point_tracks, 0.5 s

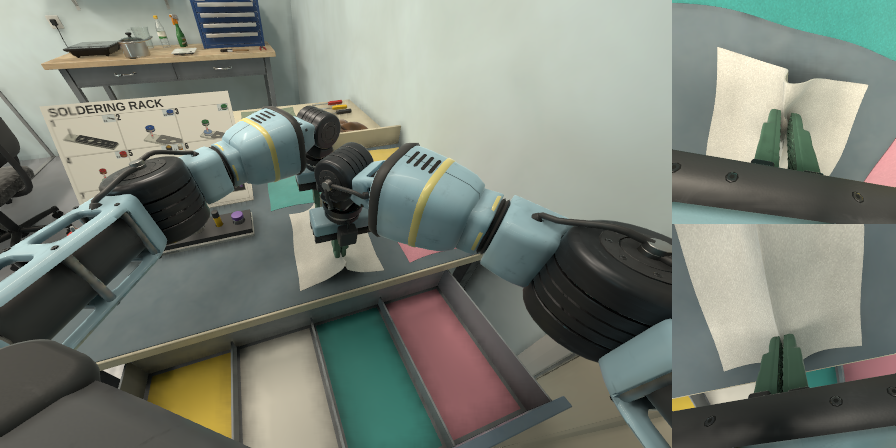R 8 58 536, -3 66 75, 96 -20 21, 2. L -38 -48 651, 0 72 70, 96 -20 21, 9. Base. Head 17 43. Camera 1262, 0 -73 -68
0: (341.1, 211.1, 0.446)
1: (333.6, 250.9, 0.533)
2: (343.4, 248.7, 0.538)
10: (318.5, 164.4, 0.567)
11: (325.8, 203.7, 0.654)
12: (315.1, 205.8, 0.648)
base: (0.000, 0.000, 0.000)
head: (0.301, 0.751)

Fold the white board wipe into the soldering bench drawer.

0: (343.1, 194.9, 0.415)
1: (334.4, 238.4, 0.505)
2: (343.7, 236.3, 0.510)
10: (318.0, 148.5, 0.538)
11: (324.7, 191.5, 0.626)
12: (314.9, 193.3, 0.620)
